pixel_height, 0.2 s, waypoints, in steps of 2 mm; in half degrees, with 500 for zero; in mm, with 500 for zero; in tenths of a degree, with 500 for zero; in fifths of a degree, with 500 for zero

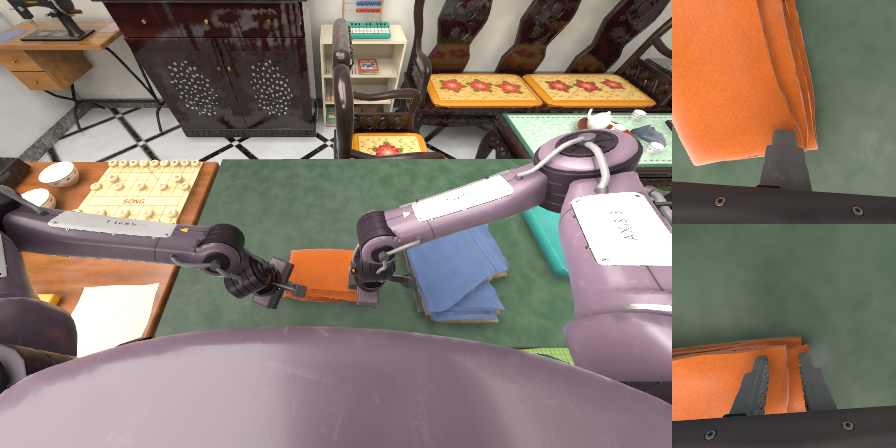R 76 625 170, 0 100 0, -8 0 -100, 27. L -129 618 187, 19 96 20, -36 26 -90, 0. Base. Head 2 58. Camera 1412, 0 85 53, 100 0 0

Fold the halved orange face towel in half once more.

R362292392500500500500 L288286395 E500500
